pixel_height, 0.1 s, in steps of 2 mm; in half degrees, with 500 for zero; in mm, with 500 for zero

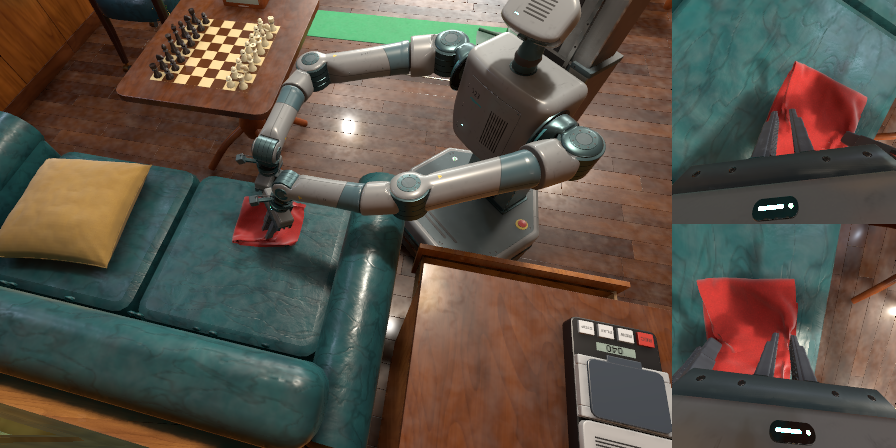R -276 1092 735, -14 99 4, 27 0 96, 21. L -278 1094 597, -40 92 -6, -44 -13 89, 21. Camera 1604, -4 87 49, 100 5 0

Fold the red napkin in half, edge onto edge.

R271197256502497504500 L267230255498498496500
